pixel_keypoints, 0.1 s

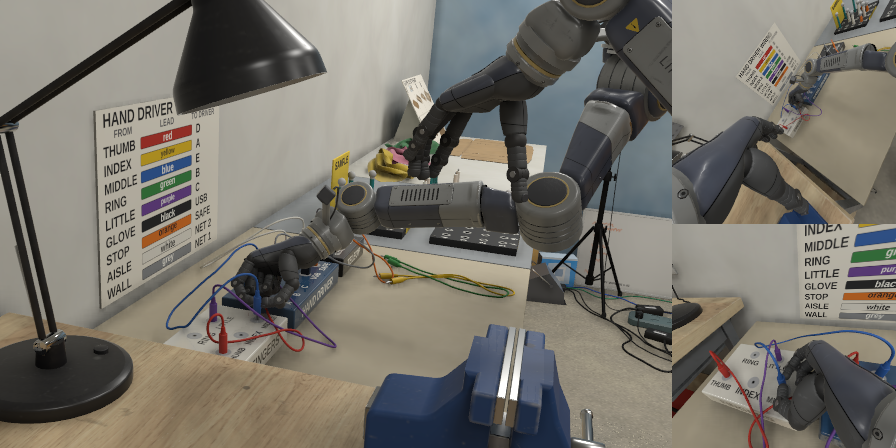R -123 131 1102, -24 87 -43, -95 -14 26, 1, tips 18 35 106, 19 57 108, 6 45 63, -10 43 56, -22 42 51. L 149 -49 779, -11 96 26, 69 26 -67, 96, tips 15 12 123, 21 -106 124, 4 -106 125, -13 -107 122, -28 -104 102. Base. Camera 500, 6 -96 -28

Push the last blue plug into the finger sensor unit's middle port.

R441526500425629501415627499t501505498i501495498m500500500r500500500l501499500 L653265500 B500500500
